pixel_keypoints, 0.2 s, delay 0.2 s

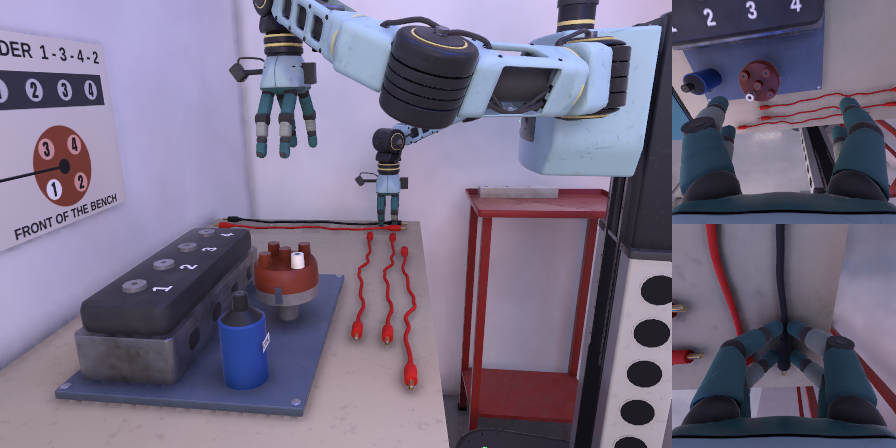R 145 -9 1286, 2 96 28, 17 -28 95, 3, tips 19 -8 132, 19 11 131, -19 13 131, -19 -13 130. L -76 -129 743, 3 96 28, 27 -27 92, 112, tips 19 66 131, 19 -66 131, -19 -66 131, -19 66 131. Base. Camera 366, -2 -96 -28

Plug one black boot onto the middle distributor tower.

R551422498550487502551485495t500527483i500462472m500464476r500535477 L448263501
